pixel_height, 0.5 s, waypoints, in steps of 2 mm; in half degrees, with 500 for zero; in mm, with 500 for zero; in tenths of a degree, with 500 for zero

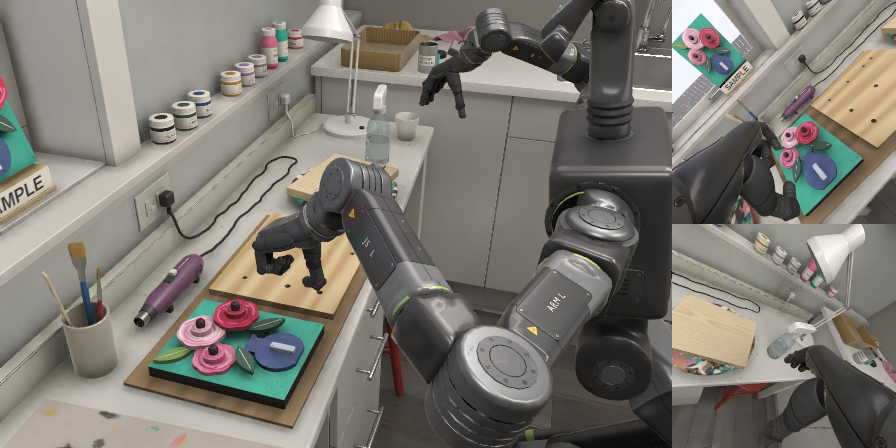R 256 515 1452, 0 100 -1, -66 0 75, 96, tips 15 -12 123, 21 106 124, 4 106 125, -13 107 122, -28 104 102. L -67 549 783, -5 100 3, 86 6 -50, 31, tips 15 -15 108, 16 -79 109, 6 -43 74, -10 -40 66, -21 -39 59. Base. Camera 1500, 0 50 87, 100 -1 0

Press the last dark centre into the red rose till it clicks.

done
